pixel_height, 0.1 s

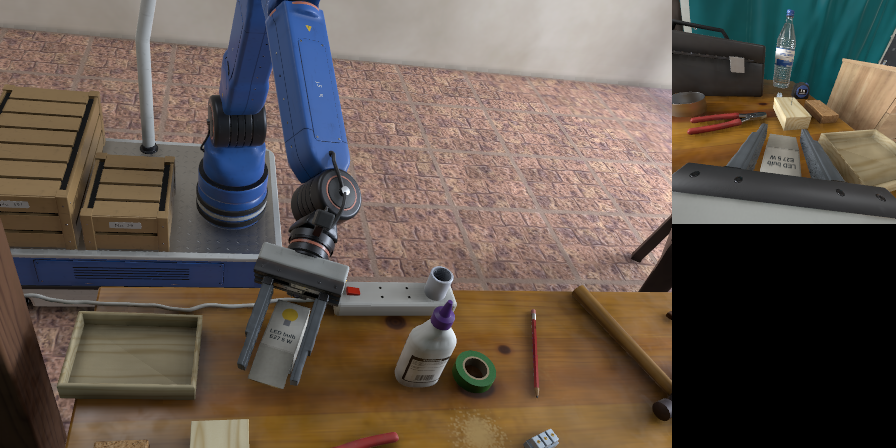R 23 675 441, -22 31 -92, -97 -1 23, 61. Camera 726, 11 67 73, 99 -16 0

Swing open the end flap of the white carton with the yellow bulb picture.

R268366050505500499500
